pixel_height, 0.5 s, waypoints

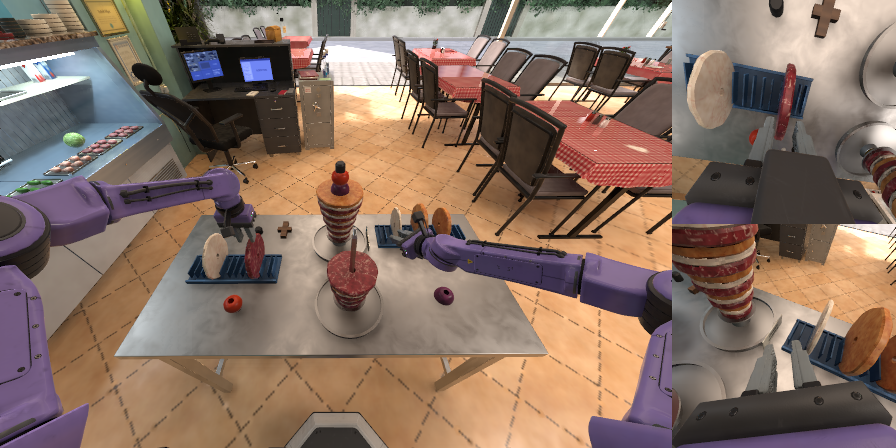R 207 559 503, -32 56 76, 83 -23 51, 23. L -281 523 470, 0 100 8, 100 0 1, 29. Base. Head 0 45. Camera 718, 0 70 71, 100 0 0

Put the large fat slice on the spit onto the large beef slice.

R408225187499562528500 L245236195500500500500 B500500500
